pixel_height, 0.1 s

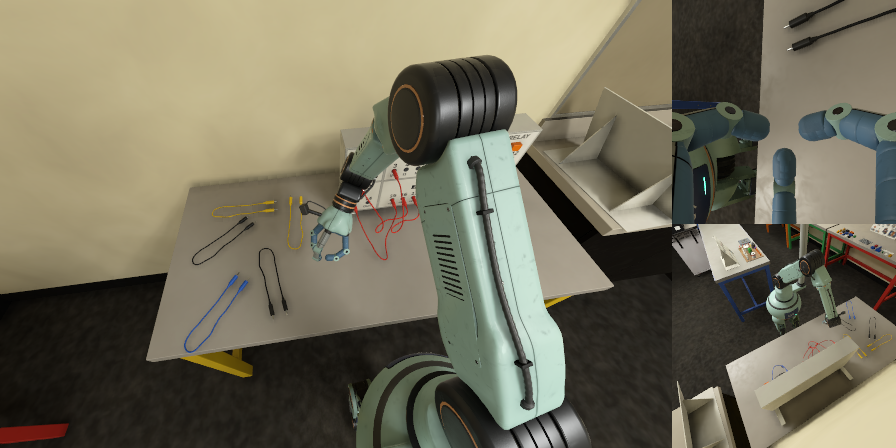R -43 613 326, -39 73 -57, 30 68 67, 24, tips 0 -20 132, 18 10 132, -17 10 132. Base. Head -9 54. Camera 762, 0 81 58, 100 0 0

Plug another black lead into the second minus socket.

R300266130507462497499t500500500i500500500m500500500 B500500500 E501500
